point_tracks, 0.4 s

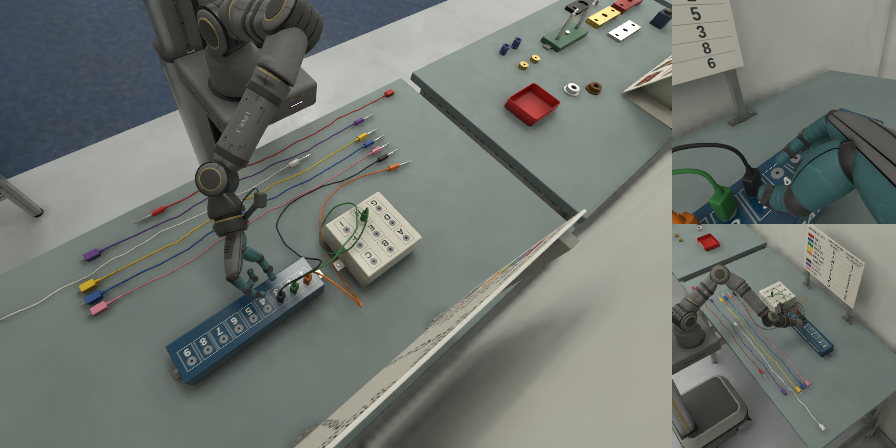R -134 116 672, 64 62 45, -42 77 -47, 13, tips 12 21 104, 13 58 105, 5 36 62. Base. Camera 747, 10 -48 -87
0: (215.2, 246.5, 0.618)
1: (269.3, 276.2, 0.680)
2: (260.3, 291.2, 0.665)
3: (0.012, 0.021, 0.104)
4: (0.013, 0.058, 0.105)
5: (0.005, 0.036, 0.062)
base: (0.000, 0.000, 0.000)

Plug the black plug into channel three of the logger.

0: (216.0, 243.3, 0.616)
1: (269.5, 274.3, 0.679)
2: (260.0, 289.3, 0.663)
